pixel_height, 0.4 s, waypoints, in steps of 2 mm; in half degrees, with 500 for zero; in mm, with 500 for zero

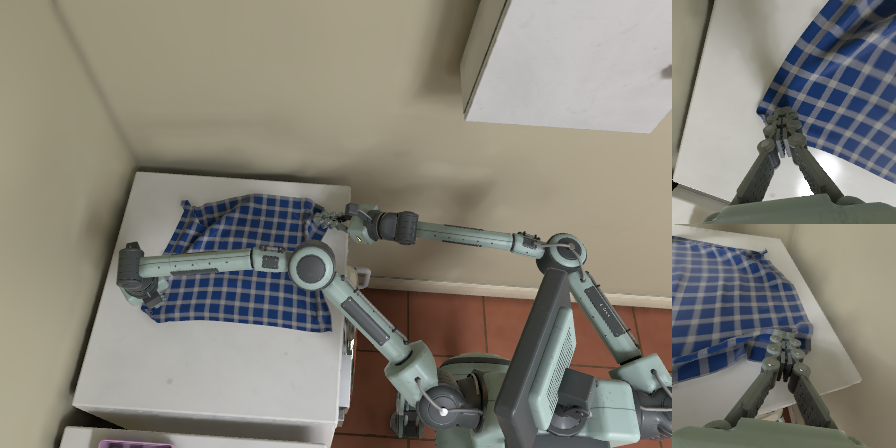R 4 1182 637, -77 53 36, 42 0 91, 0. L -369 1191 424, -7 99 10, 82 0 57, 0. Camera 2070, 3 88 47, 100 -3 0

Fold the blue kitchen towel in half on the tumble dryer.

R320218444 L159301433500496500500
